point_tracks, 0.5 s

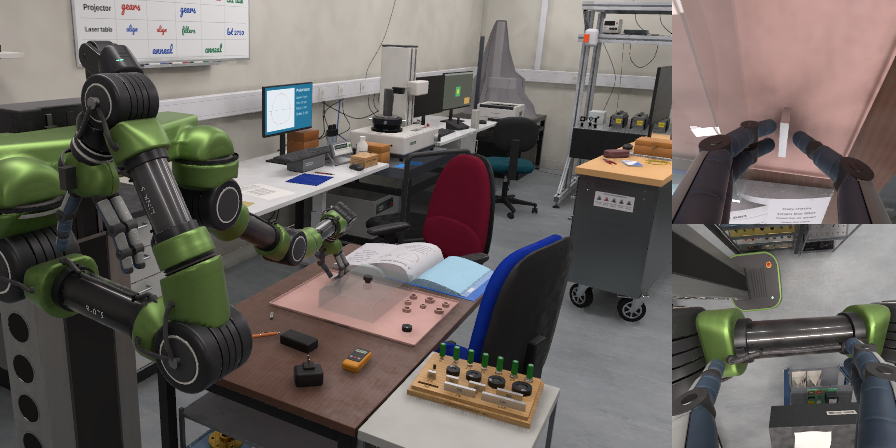R -352 40 936, -3 96 29, 88 17 -45, 126, tips 0 -75 146, 12 74 147, -12 74 147. L -5 171 2162, 16 90 41, -83 -10 54, 18, tips 0 18 145, 12 -17 147, -12 -17 147. Base. Camera 1586, 3 -96 -29
0: (88.4, 170.0, 0.901)
1: (61.1, 241.0, 0.969)
2: (131.4, 259.9, 0.903)
3: (0.000, -0.075, 0.146)
4: (0.012, 0.074, 0.147)
5: (-0.012, 0.074, 0.147)
10: (327.7, 242.1, 2.113)
11: (329.0, 272.7, 2.172)
12: (338.2, 274.3, 2.151)
13: (0.000, 0.018, 0.145)
14: (0.012, -0.017, 0.147)
15: (-0.012, -0.017, 0.147)
base: (0.000, 0.000, 0.000)

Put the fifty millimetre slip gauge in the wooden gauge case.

0: (88.5, 170.1, 0.901)
1: (61.0, 241.0, 0.969)
2: (131.3, 260.0, 0.903)
10: (327.6, 244.4, 2.114)
11: (330.0, 275.1, 2.171)
12: (337.0, 276.3, 2.155)
13: (0.000, 0.013, 0.145)
14: (0.012, -0.012, 0.147)
15: (-0.012, -0.012, 0.147)
